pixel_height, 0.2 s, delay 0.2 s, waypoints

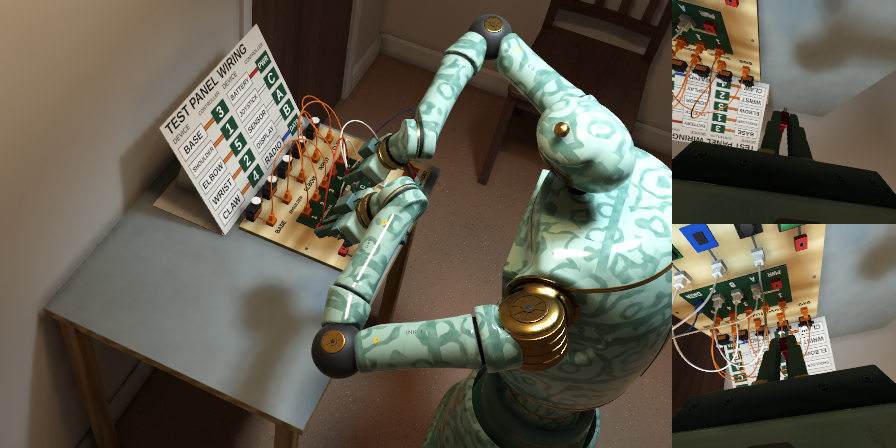R 143 1238 1197, -54 81 25, -42 0 -91, 11. L 83 1205 1017, -62 74 28, -42 -1 -91, 11. Base. Camera 1433, 7 76 65, 100 -9 0

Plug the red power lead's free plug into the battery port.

R337200101498501497489 L332241186495499489489 B499500499
